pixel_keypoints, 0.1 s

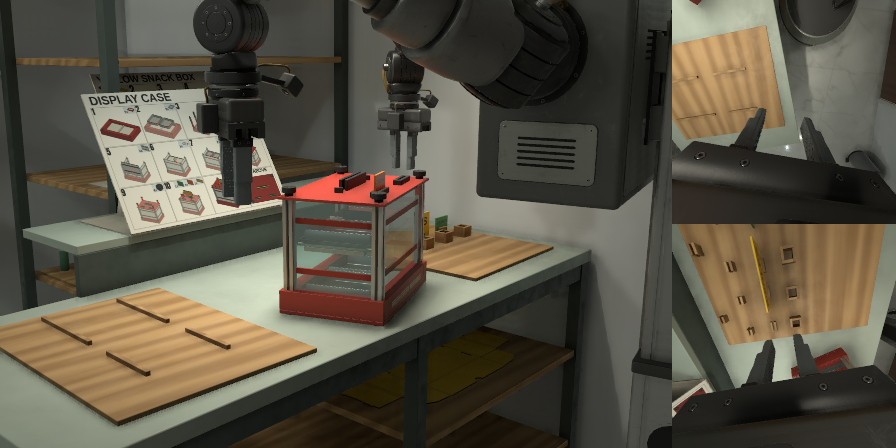R 149 -134 1729, 0 98 21, 80 13 -59, 27. L -128 -42 1004, 0 97 22, 38 21 -90, 49. Base. Camera 454, 0 -98 -22

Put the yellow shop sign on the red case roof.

R572347523563425523578428525 L398309500 B500500500
